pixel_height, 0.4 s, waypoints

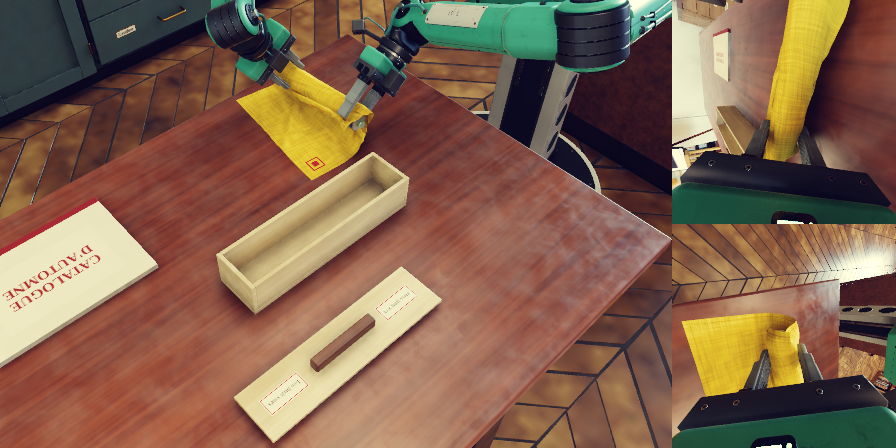R -81 861 1125, 44 81 39, 59 -59 56, 39. L 39 862 1003, -57 64 -52, 47 77 43, 41. Camera 922, 1 76 65, 100 -1 0

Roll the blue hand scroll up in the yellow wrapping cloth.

R289073061500500500495 L350113060506500494499
